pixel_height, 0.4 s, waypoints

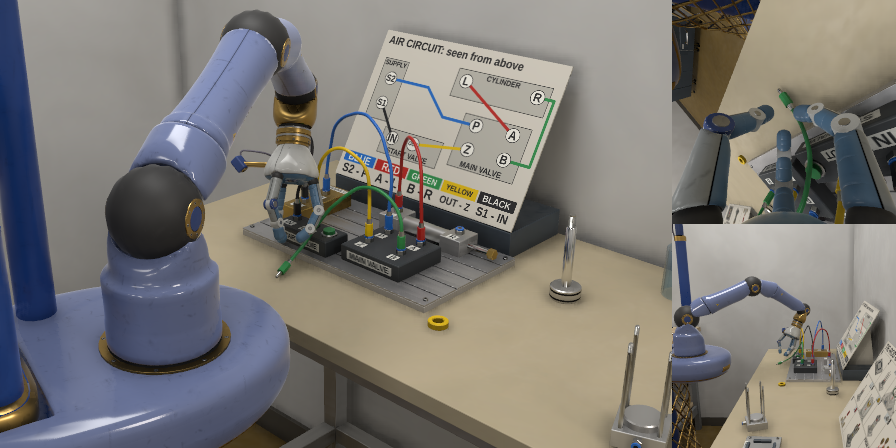R -82 669 1514, -6 86 -51, 54 46 71, 27, tips 0 -21 147, 18 10 146, -19 11 147. Base. Camera 731, 0 40 92, 100 0 0

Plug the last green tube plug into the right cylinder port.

R282261020499498500501i500500500m500500500 B500500500
